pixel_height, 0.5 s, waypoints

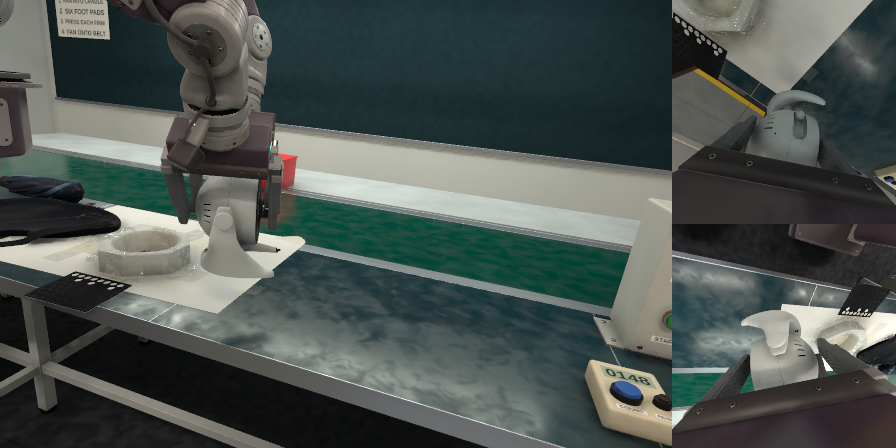R -135 177 556, -6 85 53, -100 -2 -8, 110. L -140 176 594, 3 91 -41, 99 2 13, 92. Camera 335, 3 30 95, 100 -9 0

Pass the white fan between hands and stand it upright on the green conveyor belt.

R226201181500500500500 L230206160500500500490
